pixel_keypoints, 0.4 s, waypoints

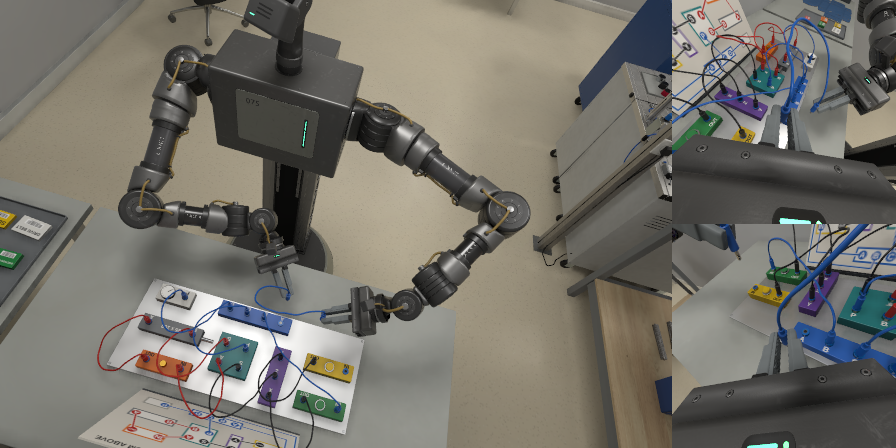R -137 189 1119, 30 95 5, -89 29 -34, 11. L -23 233 1012, -93 21 29, -2 -85 53, 12. Base. Camera 1986, 16 -54 -83

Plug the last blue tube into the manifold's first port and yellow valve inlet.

R442554493450618484443620490 L550657536507677516510690523 B500500500
